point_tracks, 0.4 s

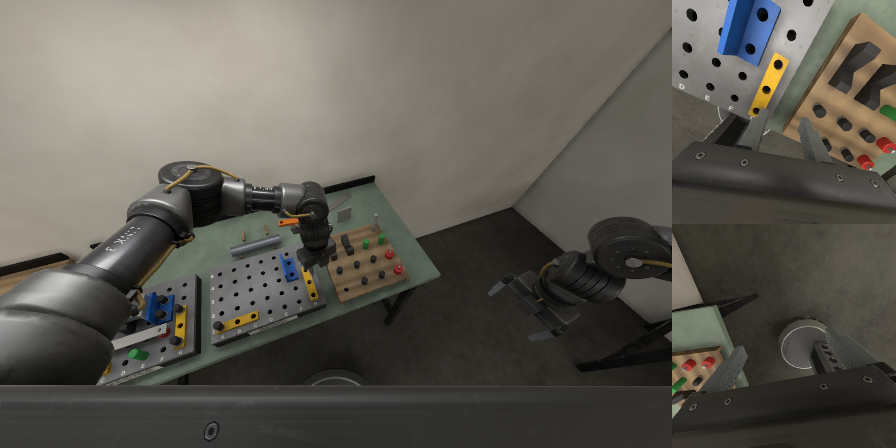R 451 226 570, 0 63 78, 42 71 -57, 110. L -57 142 736, 0 63 77, 82 -44 37, 44. Base. Head 0 51. Camera 812, 0 -63 -78
0: (546.8, 293.8, 0.476)
1: (491.3, 289.4, 0.607)
2: (535.9, 337.3, 0.533)
10: (315.3, 246.0, 0.643)
11: (325.7, 261.3, 0.748)
12: (309.3, 271.3, 0.724)
base: (0.000, 0.000, 0.000)
head: (0.001, 0.892)

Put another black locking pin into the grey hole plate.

0: (546.9, 293.7, 0.476)
1: (491.3, 289.3, 0.607)
2: (535.9, 337.2, 0.533)
10: (335.8, 241.1, 0.680)
11: (343.1, 256.2, 0.785)
12: (328.0, 265.6, 0.762)
